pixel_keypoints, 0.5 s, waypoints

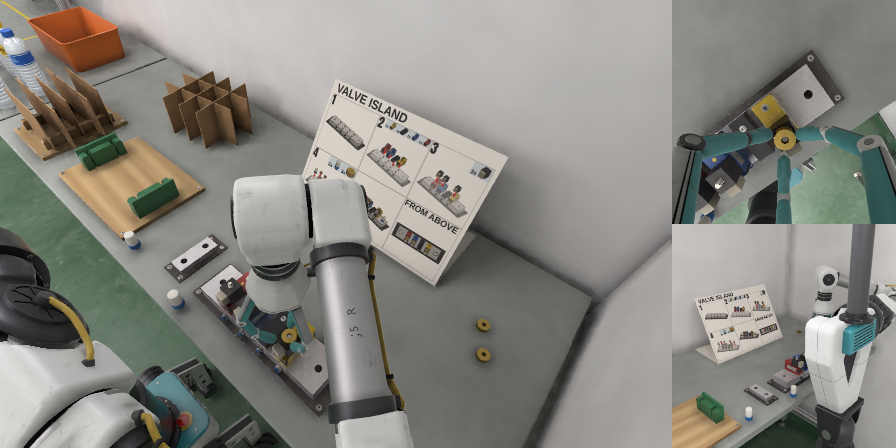R -82 181 617, -4 66 75, -31 70 -64, 30, tips 0 -22 199, 19 11 199, -18 10 200. Base. Camera 696, 2 -66 -75

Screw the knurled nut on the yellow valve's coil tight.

R444607500450641504450688497t500500500i500500500m500500500 B500500500
